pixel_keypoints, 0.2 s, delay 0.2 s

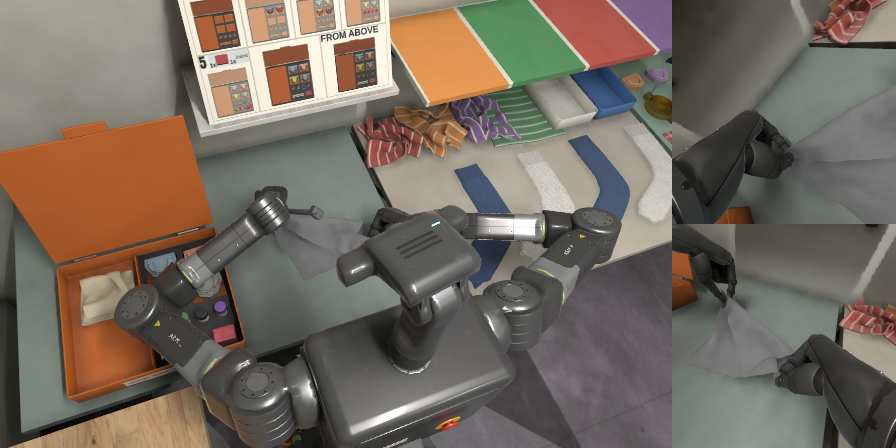R 92 40 1221, -51 61 61, -42 -79 44, 0, tips 14 42 126, 16 53 126, 6 45 63, -10 43 56, -22 42 51. L -142 -18 1202, -7 49 87, 3 87 -49, 0, tips 16 -40 123, 17 -55 125, 6 -45 63, -10 -43 56, -22 -42 51. Base. Camera 1901, 7 -51 -86

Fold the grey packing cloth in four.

R562478500537528499532515501t502517494i503482493m500500500r500500500l500500500 L444449520444492519444482518t501490497i501510497m500500501r500500500l500500500 B500500500
